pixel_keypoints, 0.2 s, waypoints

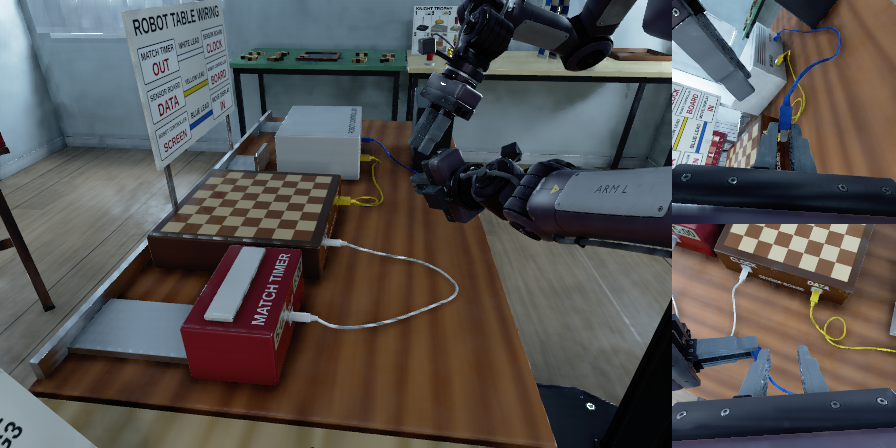R 156 -147 791, -47 82 31, -29 -48 83, 30. L 150 -72 769, -36 -12 92, 48 83 30, 12. Base. Camera 1216, -1 -87 -50

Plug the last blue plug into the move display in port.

R619289500 L616448506579440503576425507 B500500500
